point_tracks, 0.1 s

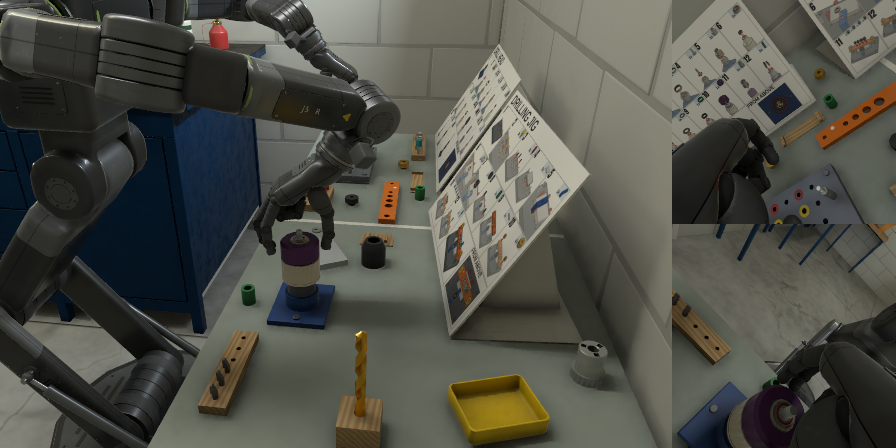R -57 29 851, 1 89 46, -100 4 -7, 67, tips 15 6 124, 24 88 125, 7 88 126, -10 40 66, -22 39 60. L 8 -259 1288, 1 89 45, -99 -5 12, 33, tips 15 -14 108, 16 -80 109, 6 -44 74, -10 -41 66, -22 -40 60. Base. Camera 1334, -1 -89 -46
0: (294.1, 168.3, 0.796)
1: (325.9, 241.3, 0.853)
2: (268.2, 243.6, 0.848)
3: (0.015, 0.006, 0.124)
4: (0.024, 0.088, 0.125)
5: (0.007, 0.088, 0.126)
6: (-0.010, 0.040, 0.066)
7: (-0.022, 0.039, 0.060)
10: (338.4, 56.1, 1.234)
11: (327.2, 109.6, 1.291)
12: (350.0, 110.2, 1.285)
13: (0.015, -0.014, 0.108)
14: (0.016, -0.080, 0.109)
15: (0.006, -0.044, 0.074)
16: (-0.010, -0.041, 0.066)
17: (-0.022, -0.040, 0.060)
base: (0.000, 0.000, 0.000)

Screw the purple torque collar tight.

0: (294.2, 168.3, 0.796)
1: (324.8, 241.4, 0.853)
2: (269.9, 243.7, 0.848)
3: (0.015, 0.010, 0.124)
4: (0.024, 0.085, 0.125)
5: (0.007, 0.085, 0.126)
6: (-0.010, 0.040, 0.065)
10: (338.4, 56.2, 1.234)
11: (327.2, 109.6, 1.292)
12: (350.1, 110.3, 1.285)
15: (0.006, -0.044, 0.075)
16: (-0.010, -0.041, 0.065)
17: (-0.021, -0.040, 0.060)
